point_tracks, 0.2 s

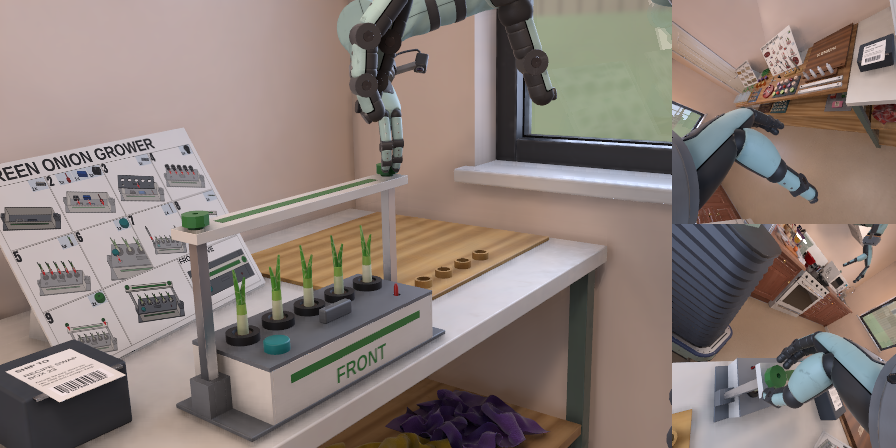R 71 -87 1062, 4 97 24, 6 24 -97, 39, tips 13 13 104, 20 65 105, 6 65 105. L 66 -71 424, 5 97 25, 97 -10 20, 81, tips 13 10 103, 18 -89 104, 3 -90 105. Base. Camera 421, -5 -97 -25
0: (385.4, 69.8, 1.033)
1: (384.6, 155.8, 1.091)
2: (389.9, 162.8, 1.034)
3: (0.013, 0.013, 0.104)
4: (0.020, 0.065, 0.105)
5: (0.006, 0.065, 0.105)
10: (454.6, -147.1, 0.394)
11: (541.6, 86.2, 0.434)
12: (367.2, 98.0, 0.414)
13: (0.013, 0.010, 0.103)
14: (0.018, -0.089, 0.104)
15: (0.003, -0.090, 0.105)
base: (0.000, 0.000, 0.000)

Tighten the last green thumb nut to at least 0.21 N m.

0: (384.0, 70.7, 1.032)
1: (375.8, 157.4, 1.087)
2: (398.0, 163.0, 1.036)
4: (0.020, 0.064, 0.105)
5: (0.006, 0.066, 0.105)
10: (452.5, -146.4, 0.395)
11: (539.8, 86.8, 0.434)
12: (365.4, 98.7, 0.414)
base: (0.000, 0.000, 0.001)
